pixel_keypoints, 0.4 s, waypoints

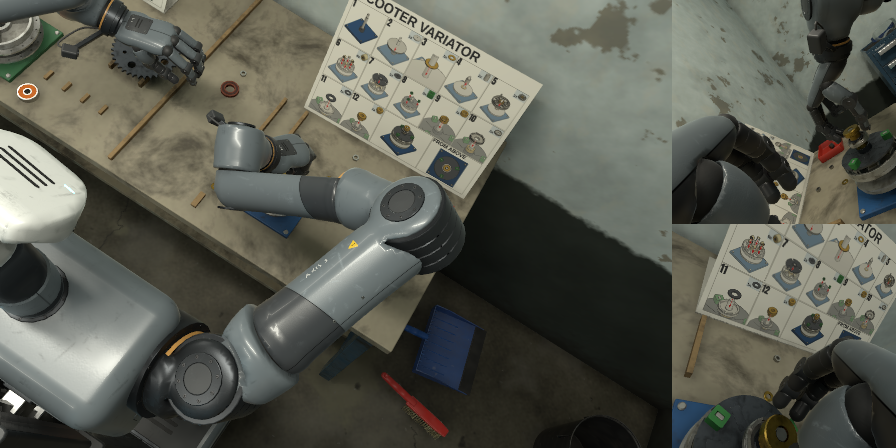R -103 -105 1096, -16 38 91, 83 -45 33, 44, tips 16 16 124, 26 77 125, 6 77 125, -13 40 66. L -289 -278 1073, 37 48 80, -89 -5 44, 31, tips 17 -23 123, 26 -70 124, 6 -71 125, -15 -71 121. Base. Camera 1106, 17 -38 -91

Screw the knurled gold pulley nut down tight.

R451369499441437498451399501t500500500i500499500m500500500r500501499 L306208500337280498356278501t500500500i500501500m500500500r500500500 B500500500
